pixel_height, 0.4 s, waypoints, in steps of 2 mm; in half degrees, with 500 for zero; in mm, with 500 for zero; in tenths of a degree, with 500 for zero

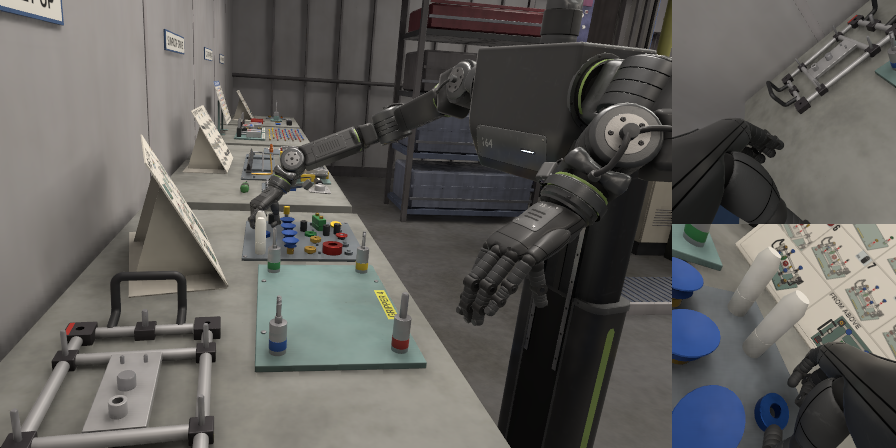R -169 406 1289, -1 100 -1, -73 -2 -68, 26, tips 13 13 91, 13 66 91, 6 37 62, -8 34 56, -18 33 50. L 198 223 492, 0 100 0, 94 0 34, 81, tips 13 10 103, 18 -89 104, 3 -90 105, -11 -90 102, -24 -88 86. Base. Camera 1283, 2 28 96, 100 -6 0

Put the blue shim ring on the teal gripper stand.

R263236428500500500500t500501500i500499500m500499501r500500500l500500500 L503303530500500500500 B500500500
